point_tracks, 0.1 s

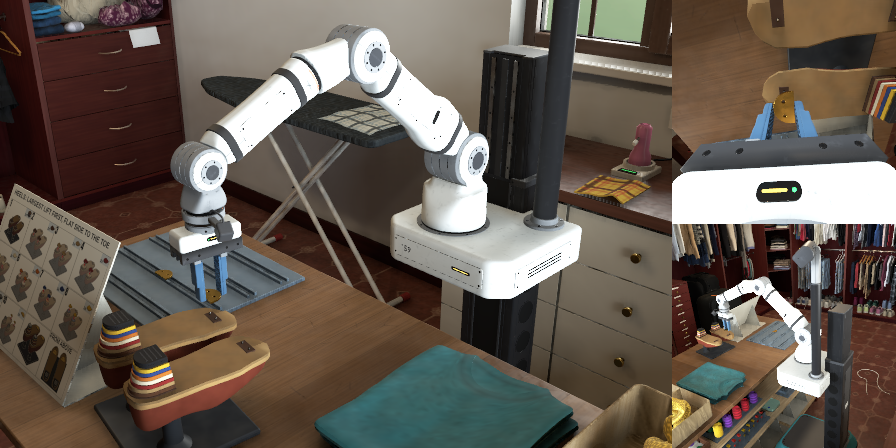R -214 113 1279, 2 91 41, -81 25 -53, 28. Base. Camera 806, -2 -91 -41
0: (203.8, 225.1, 1.229)
1: (222.5, 284.8, 1.292)
2: (197.2, 293.2, 1.266)
base: (0.000, 0.000, 0.000)

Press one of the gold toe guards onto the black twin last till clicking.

0: (204.2, 234.4, 1.237)
1: (215.6, 295.7, 1.292)
2: (205.1, 299.3, 1.281)
